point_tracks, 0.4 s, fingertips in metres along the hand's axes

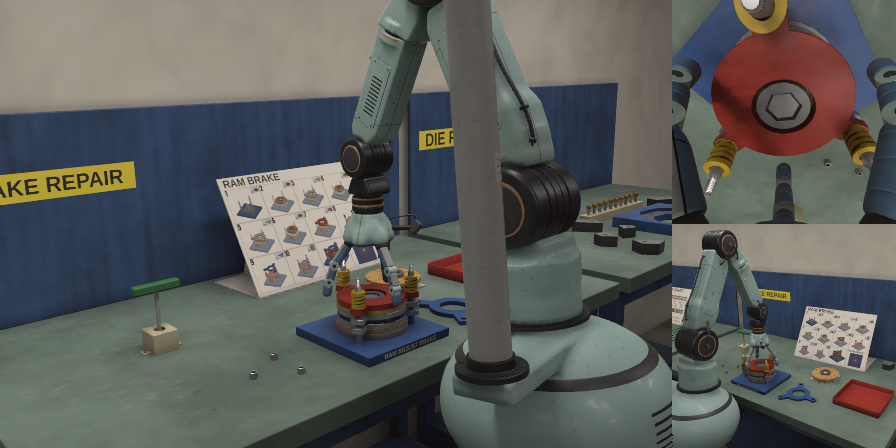R 65 122 1277, 4 98 21, -46 20 -87, 142, tips 0 -82 146, 71 41 146, -71 41 147. Base. Camera 491, -3 -98 -21
0: (367.5, 225.5, 1.252)
1: (385.8, 275.3, 1.347)
2: (350.6, 299.5, 1.207)
3 thumb: (0.000, -0.082, 0.146)
4 index: (0.071, 0.041, 0.146)
5 middle: (-0.071, 0.041, 0.147)
base: (0.000, 0.000, 0.000)

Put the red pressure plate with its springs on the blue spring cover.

0: (367.9, 233.8, 1.255)
1: (385.9, 282.8, 1.351)
2: (350.8, 307.8, 1.211)
4 index: (0.071, 0.041, 0.147)
5 middle: (-0.072, 0.041, 0.146)
